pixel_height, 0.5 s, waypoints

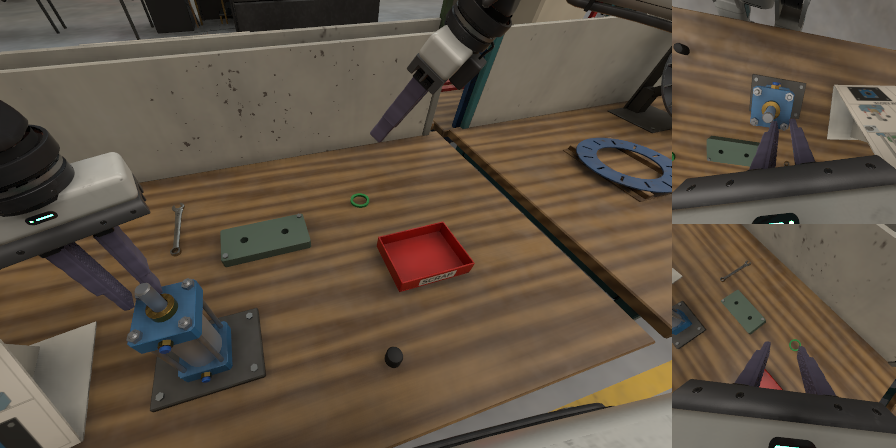R 89 239 446, -42 87 27, 55 0 84, 50. L -244 309 168, 0 100 0, -82 0 -57, 21. Base. Camera 499, 0 74 67, 100 0 0

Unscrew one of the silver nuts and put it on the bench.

R387124260 L137289189500506500479 B500500500
